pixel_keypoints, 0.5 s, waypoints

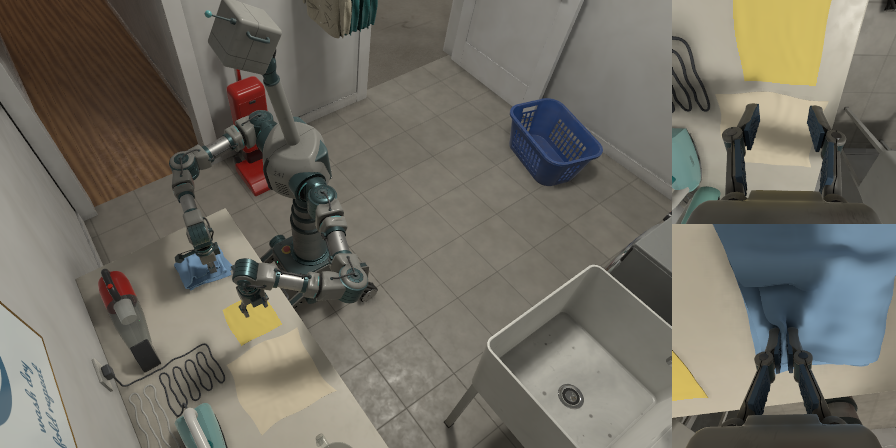R -461 165 1775, 0 60 80, -40 -73 55, 5. L -260 269 1532, -1 60 80, 84 -43 33, 54. Base. Camera 2310, 0 -60 -80

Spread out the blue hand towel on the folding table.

R368537501376565503375561499 L414596500 B500500500
